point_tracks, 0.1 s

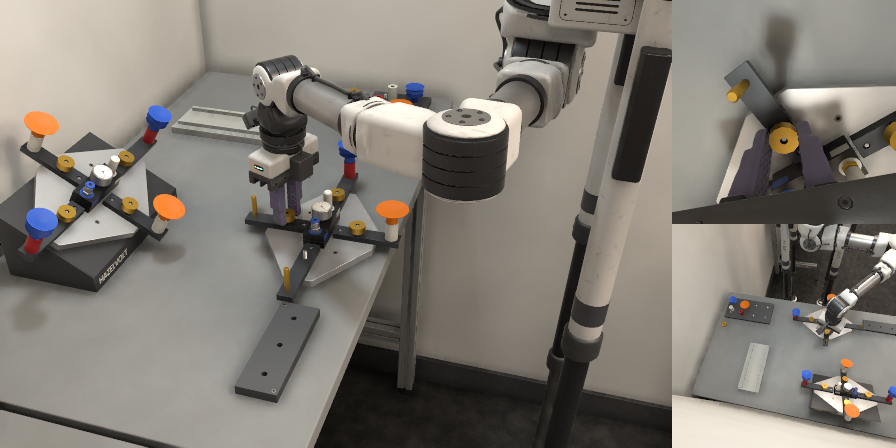R -78 -19 1227, 1 83 56, 61 -45 65, 24. Base. Camera 1573, -1 -83 -56
0: (282.6, 144.3, 1.160)
1: (276.8, 217.2, 1.213)
2: (295.1, 205.1, 1.242)
base: (0.000, 0.000, 0.000)

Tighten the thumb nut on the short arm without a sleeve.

0: (282.6, 144.3, 1.160)
1: (273.0, 219.0, 1.209)
2: (298.7, 203.3, 1.246)
